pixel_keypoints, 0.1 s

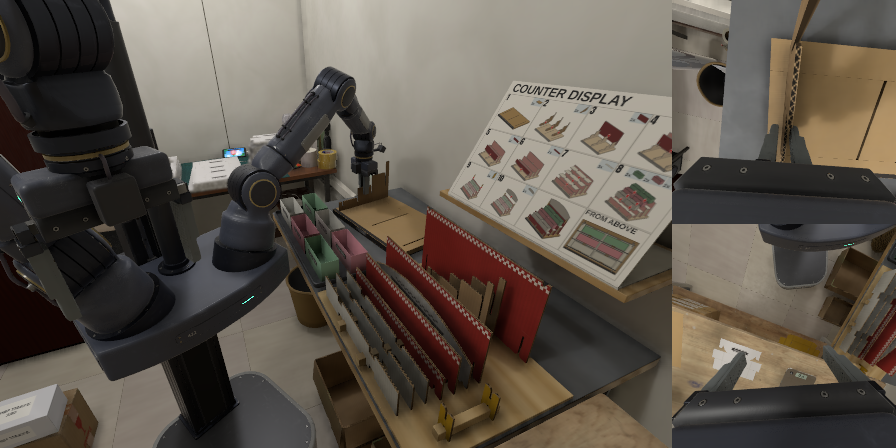R -207 53 355, 3 88 47, 67 -37 64, 110. L 107 -130 1304, 4 88 47, 51 39 -77, 15. Base. Camera 585, -4 -88 -47

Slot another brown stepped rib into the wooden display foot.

R259408500228623500359535500 L527401498 B500500500
